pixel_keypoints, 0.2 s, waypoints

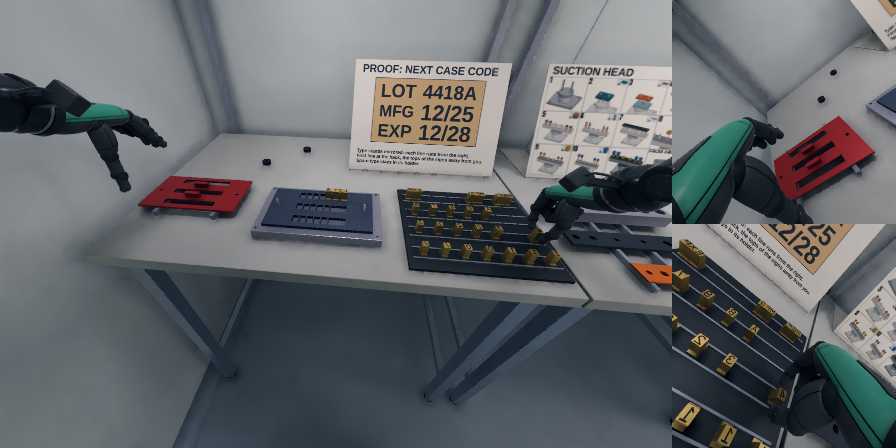R 418 14 506, -1 75 67, 9 -66 74, 16, tips 15 25 125, 16 68 126, 6 44 74, -10 40 66, -22 40 59. L -358 -115 455, 2 56 83, -11 82 -56, 96, tips 15 12 123, 21 -106 124, 4 -106 125, -13 -107 122, -28 -104 102. Base. Camera 372, 1 -74 -67

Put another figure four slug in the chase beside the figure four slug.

R738435504703517508696503499t500500500i500499500m500500500r500500501l500500500 L252311501 B500500500
